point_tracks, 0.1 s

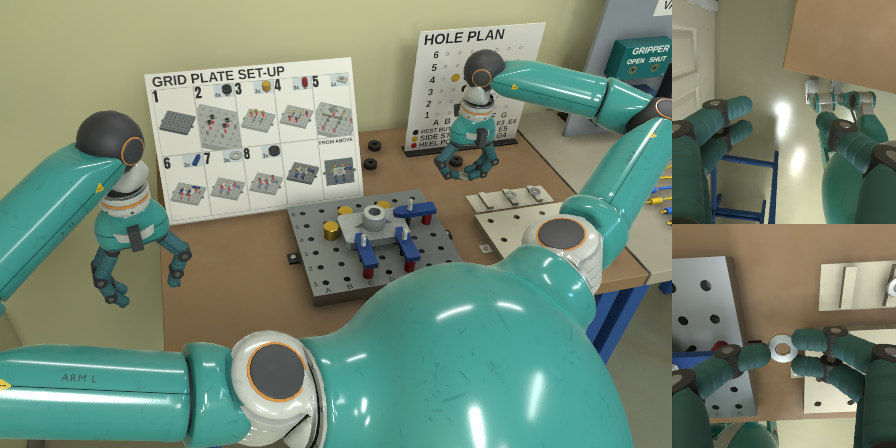R 259 -95 1183, -2 76 65, 97 -15 21, 15, tips 0 -19 130, 12 14 131, -12 13 130. L -264 85 810, -4 76 65, 92 -24 33, 54, tips 0 36 145, 12 -34 146, -12 -35 146. Base. Camera 787, 3 -76 -65
0: (472.2, 125.2, 1.105)
1: (454.0, 177.5, 1.179)
2: (469.8, 175.2, 1.186)
3: (0.000, -0.019, 0.130)
4: (0.012, 0.014, 0.131)
5: (-0.012, 0.013, 0.130)
10: (129.5, 218.5, 0.732)
11: (172.7, 277.1, 0.822)
12: (118.9, 291.3, 0.798)
13: (0.000, 0.036, 0.145)
14: (0.012, -0.034, 0.146)
15: (-0.012, -0.035, 0.146)
base: (0.000, 0.000, 0.000)

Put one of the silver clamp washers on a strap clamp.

0: (450.8, 131.4, 1.081)
1: (437.1, 183.9, 1.157)
2: (446.5, 182.5, 1.161)
3: (0.000, -0.016, 0.128)
4: (0.012, 0.010, 0.129)
5: (-0.012, 0.012, 0.130)
10: (129.3, 218.5, 0.732)
11: (172.7, 276.9, 0.822)
12: (118.7, 291.2, 0.798)
13: (0.000, 0.037, 0.145)
15: (-0.012, -0.036, 0.146)
